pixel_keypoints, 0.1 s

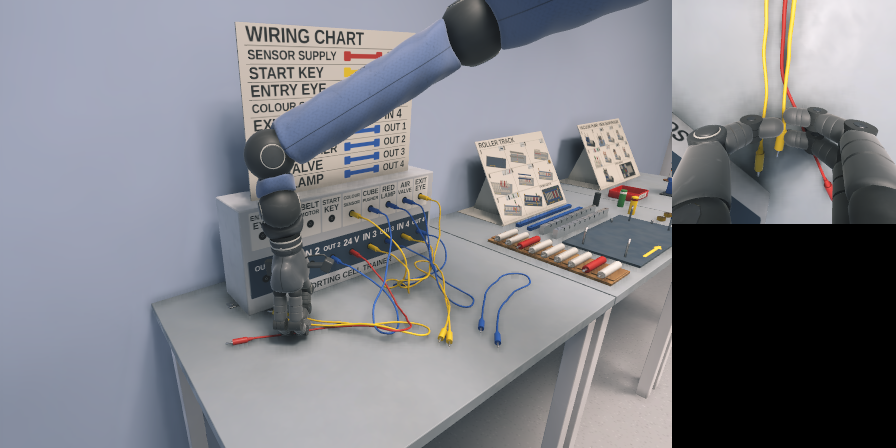R -73 210 825, 11 91 39, -21 40 -89, 0, tips 0 -12 158, 15 8 158, -15 11 159. Base. Camera 493, -1 -93 -36

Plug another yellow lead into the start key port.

R455569497467639501463650494t500508495i500495498m500492496
